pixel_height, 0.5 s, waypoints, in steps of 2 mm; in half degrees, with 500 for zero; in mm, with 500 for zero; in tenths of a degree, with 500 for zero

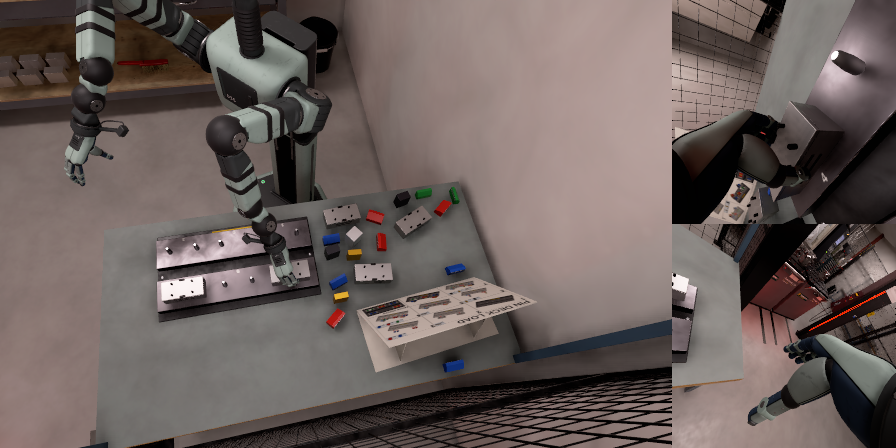R -572 951 572, 0 100 0, -56 0 -83, 81, tips 13 -10 103, 18 89 104, 3 90 105, -11 90 102. L -52 1184 370, 34 94 8, -20 -1 98, 50, tips 12 -8 105, 18 -70 105, 4 -71 106, -10 -71 102. Base. Camera 2129, 7 91 41, 100 -8 0

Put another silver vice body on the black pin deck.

R094168589 L288271471500500501503t500501500i500498500m500498500r500499500 B500500500
